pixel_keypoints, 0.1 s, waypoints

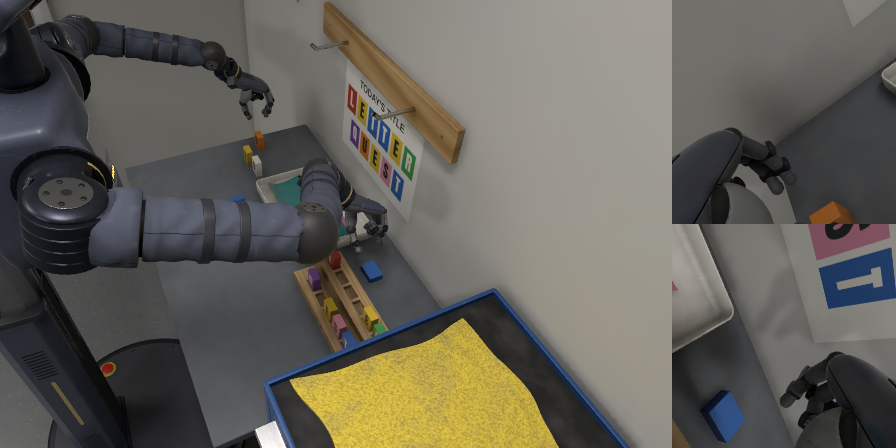R 77 45 1226, 19 93 30, 79 -33 51, 31, tips 15 15 125, 15 78 125, 6 43 74, -10 40 66, -21 39 60. L -229 -321 1538, -4 70 72, -89 30 -34, 32, tips 15 -23 124, 24 -71 125, 6 -71 126, -10 -40 66, -21 -39 59. Base. Camera 1011, 4 -69 -72

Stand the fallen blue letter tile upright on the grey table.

R523455509524535505543523506t500499500i500500500m500500500r500500499l500500500 L418279500413336501427331499t500500500i500500500m500500500r500500500l500500500 B500500500
